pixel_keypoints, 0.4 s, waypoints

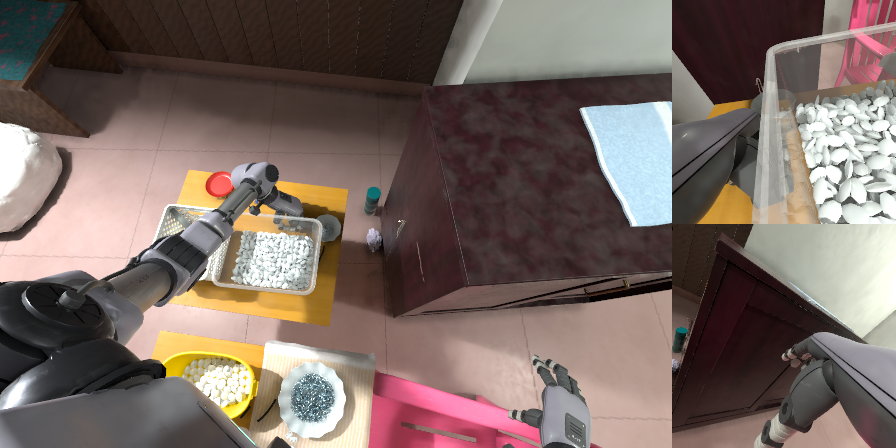R 379 326 608, 9 14 99, 53 -85 8, 96, tips 15 -12 123, 26 105 124, 5 106 125, -16 106 122, -40 102 103. L -141 20 966, -7 72 69, -98 7 -17, 0, tips 16 -39 108, 21 -51 110, 5 -43 71, -11 -40 63, -27 -38 57. Base. Head 38 69. Camera 905, 0 -36 -93

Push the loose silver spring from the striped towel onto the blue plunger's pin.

L453460502t500498499i500501499m500500500r500499499l500500500
